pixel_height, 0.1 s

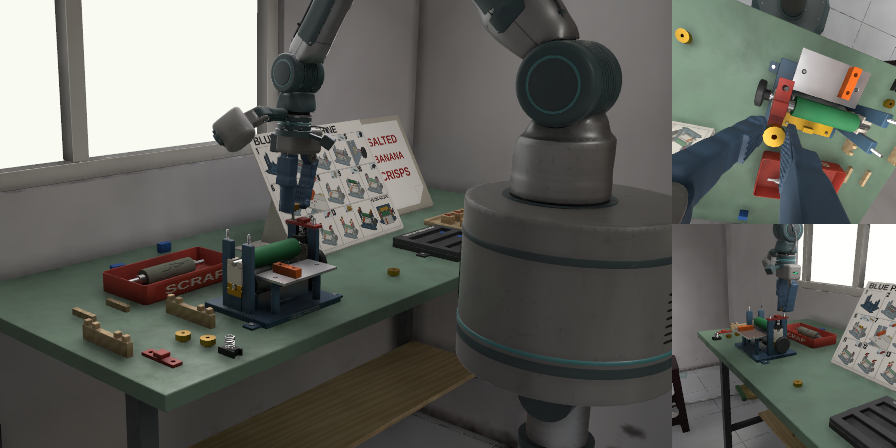R -81 362 1569, -5 100 -7, -63 -8 -77, 23. Camera 533, 1 24 97, 100 -2 0

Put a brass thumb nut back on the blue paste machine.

R287206169500500500495
